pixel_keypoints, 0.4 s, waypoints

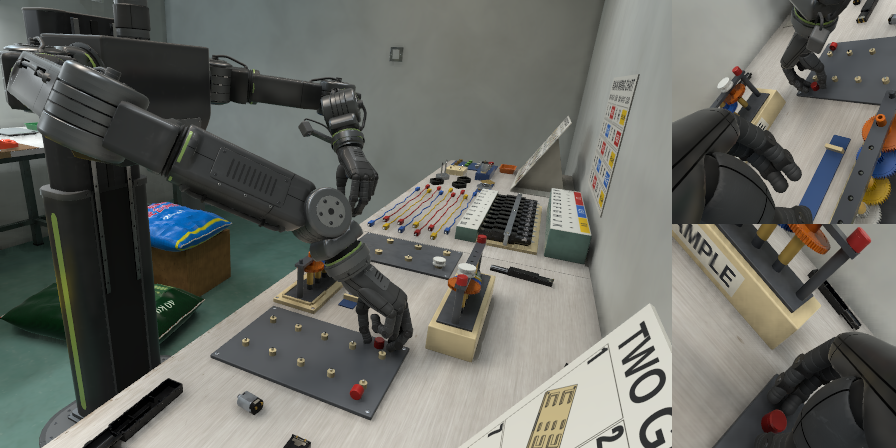R 64 166 633, -6 94 33, 96 14 -23, 22, tips 12 22 105, 20 56 106, 5 56 106, -9 33 55, -18 33 49. L 20 -29 826, -17 95 25, -52 -31 80, 18, tips 13 -24 104, 20 -55 106, 5 -55 105, -8 -34 55, -18 -33 50. Base. Camera 377, 6 -94 -33

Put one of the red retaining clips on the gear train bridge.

R551557498530666497555674499t500504499i500498499m501497499r500500499l500500500 L521381500t500500500i500500500m500500500r500500500l500500500 B500500500
